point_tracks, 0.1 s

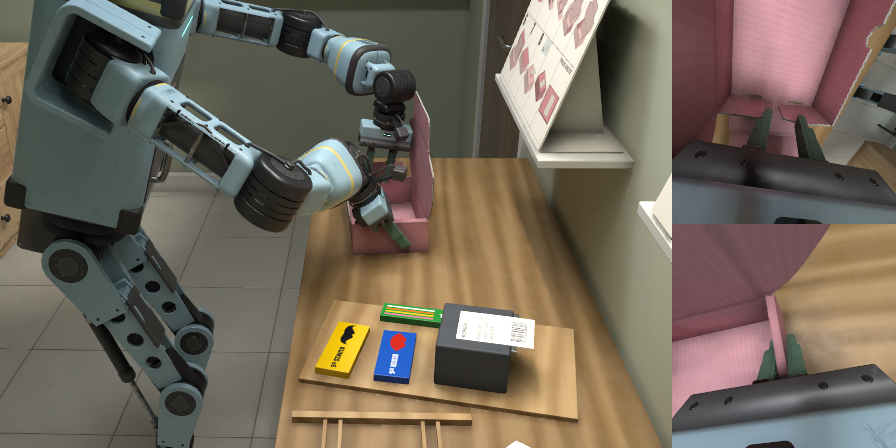R 134 32 1554, 59 70 39, 5 45 -89, 10. L 93 -109 1733, -15 88 44, -99 -11 -11, 33. Base. Camera 770, -1 -89 -46
0: (367.2, 196.4, 1.507)
1: (400.7, 235.6, 1.568)
2: (402.5, 242.5, 1.541)
10: (386.1, 124.3, 1.679)
11: (364.8, 173.1, 1.730)
12: (387.8, 175.9, 1.736)
base: (0.000, 0.000, 0.000)

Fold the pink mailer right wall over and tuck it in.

0: (368.1, 202.8, 1.515)
1: (400.9, 242.0, 1.575)
2: (402.7, 248.7, 1.550)
10: (386.1, 129.2, 1.686)
11: (364.3, 177.5, 1.736)
12: (388.4, 180.5, 1.742)
